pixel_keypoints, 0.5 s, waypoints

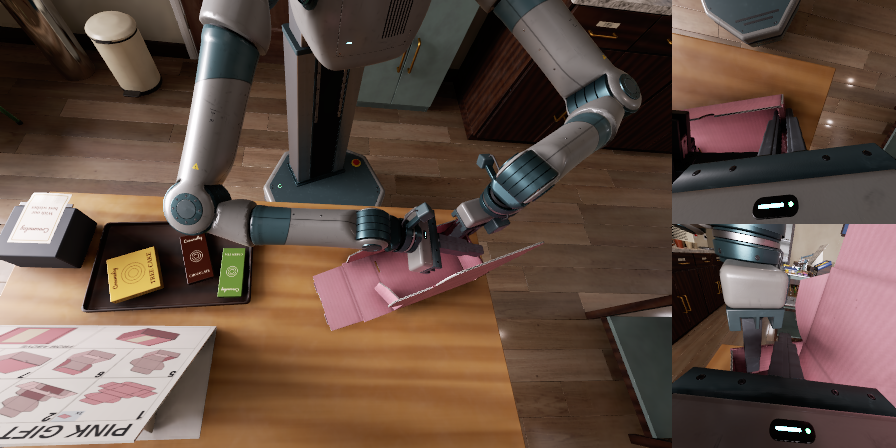R 309 59 670, 93 18 32, -2 90 -44, 0. L 296 33 740, -9 43 90, 94 -27 23, 9. Base. Camera 1482, 11 -43 -90

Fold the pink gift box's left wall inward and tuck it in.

R590528522632535525633547526 L643486504622516503615520505 B500500500
